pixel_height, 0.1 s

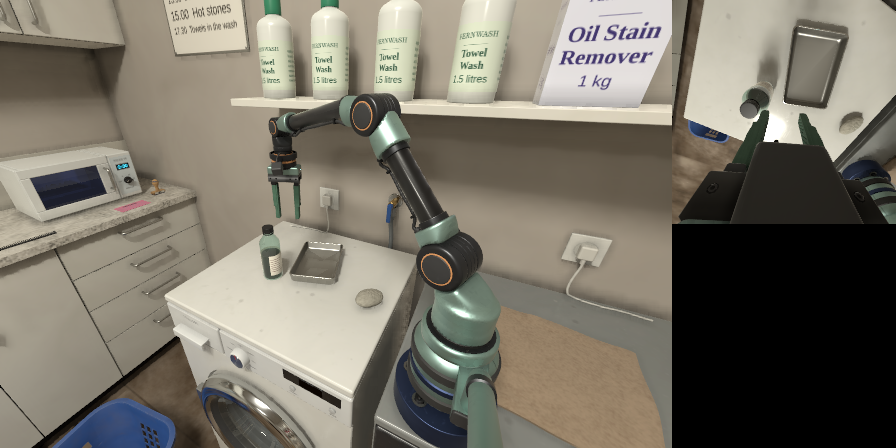R -135 324 707, -1 100 1, 99 1 -11, 43. Camera 537, 0 45 89, 100 0 0

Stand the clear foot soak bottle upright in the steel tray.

R282213211500498500537
